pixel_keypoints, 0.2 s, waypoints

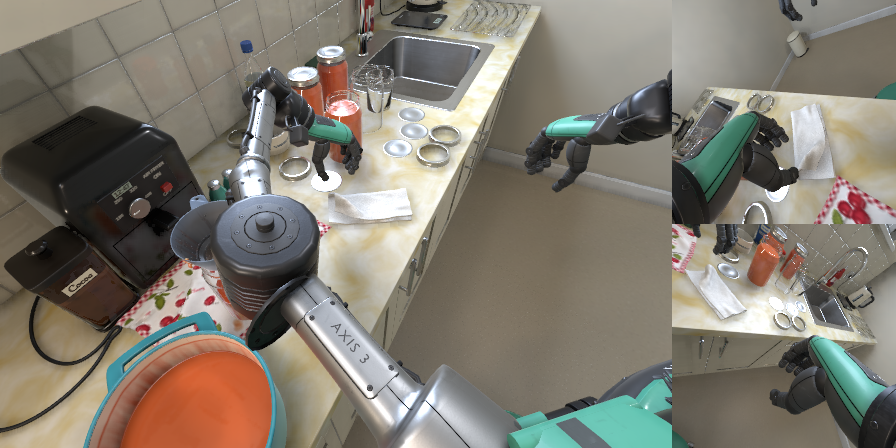R 372 -85 578, 8 66 75, -38 -68 63, 36, tips 15 21 124, 21 72 125, 4 72 125, -13 73 122, -27 75 109. L 4 -110 688, 7 64 76, -92 33 -19, 41, tips 15 -19 124, 21 -75 125, 4 -75 125, -12 -75 121, -28 -78 109. Camera 576, -7 -65 -76

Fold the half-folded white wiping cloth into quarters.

R740335500722442497695412503t500500500i500501500m500501500r500500500l500500500 L497351517489431512512417517t500500500i500500500m500500500r500500500
